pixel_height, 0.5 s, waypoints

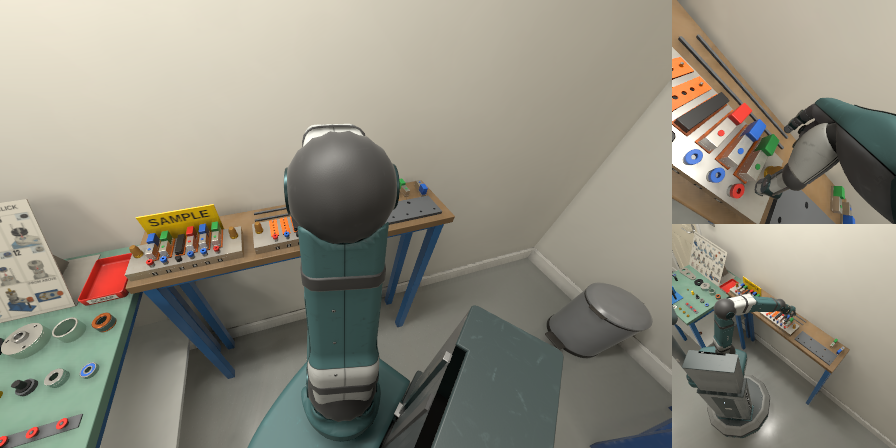R -30 504 620, 16 99 5, -29 0 96, 54, tips 15 0 124, 15 94 125, 7 43 74. Base. Head -53 44. Camera 600, 0 69 72, 100 0 0

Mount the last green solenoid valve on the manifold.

R372186083509503478501t500500500i500500500m500500500 B500500500
